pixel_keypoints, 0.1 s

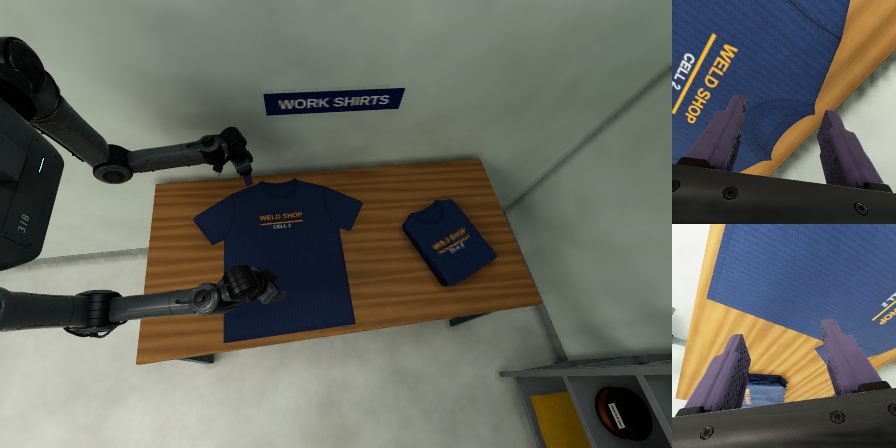R -184 189 947, 20 24 95, -73 -62 31, 63. L -362 -189 1252, -8 44 89, -57 -76 32, 63. Base. Camera 1271, 8 -44 -89

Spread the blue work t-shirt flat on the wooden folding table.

R419599523444614523424591519 L402401513402418510414438514
